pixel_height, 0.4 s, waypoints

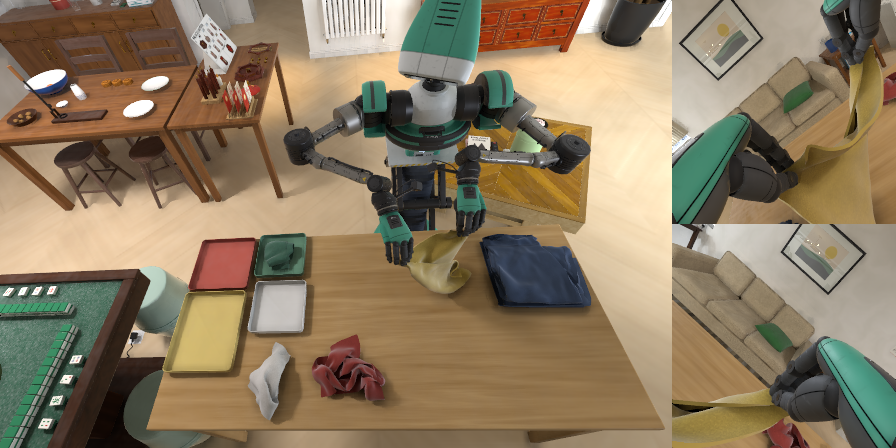R 120 797 481, 11 92 -39, 24 -40 -89, 0, tips 16 44 124, 22 48 124, 4 52 127, -13 47 122, -28 49 110. L 297 813 579, -3 93 -36, 8 36 93, 2, tips 15 -37 125, 18 -55 127, 4 -54 126, -13 -47 122, -28 -49 109. Base. Camera 1108, -7 79 61, 100 9 0

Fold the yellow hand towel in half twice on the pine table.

R407236361492506499500t502522490i498490495m501490496r500501500l500500500 L473219345490504501498t503473489i501518493m500508496r500500500l500499500 B500500500
